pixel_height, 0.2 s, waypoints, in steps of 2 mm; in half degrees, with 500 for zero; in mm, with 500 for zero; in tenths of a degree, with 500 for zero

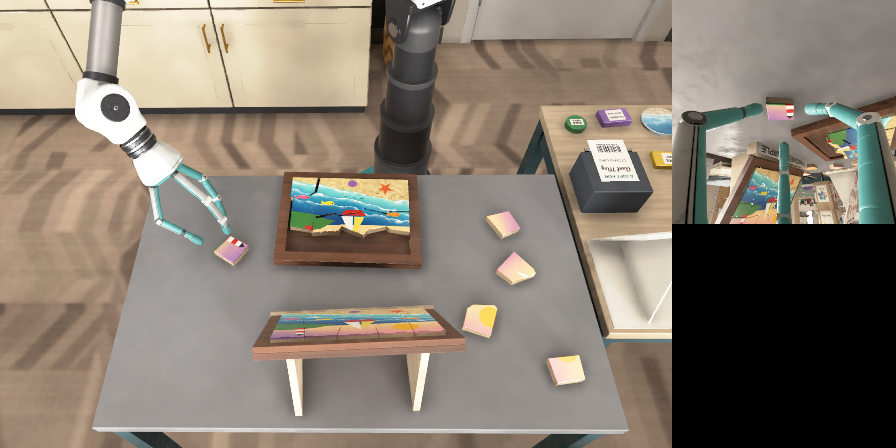R -254 855 573, 49 82 -29, 82 -32 48, 65, tips 0 -39 199, 34 20 199, -34 20 200. Base. Camera 1734, -1 83 56, 100 2 0

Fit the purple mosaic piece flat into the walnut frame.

R217229438504487513504t500500500i502501500m498501500 B500500500
